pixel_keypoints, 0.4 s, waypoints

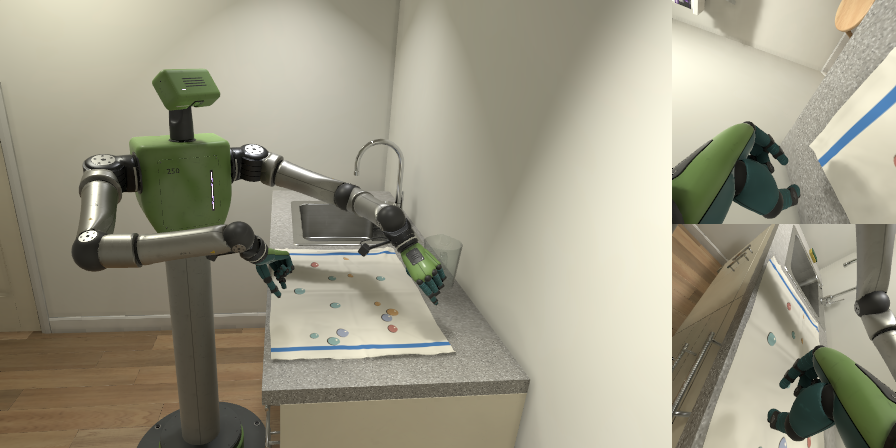R -148 171 1228, 36 89 26, 21 -35 91, 17, tips 15 24 125, 15 69 126, 6 44 74, -10 40 66, -22 39 59. L 243 185 1174, 47 78 41, -20 -35 91, 16, tips 15 -25 124, 15 -68 125, 7 -43 74, -10 -40 66, -22 -39 60. Camera 701, 4 -93 -36

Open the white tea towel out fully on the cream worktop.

R414613384442675387444662391t500499500i500500500m500500500r500500500l500500499 L583612476602655477608670470t500500500i500500500m500500500r500500500l500500500
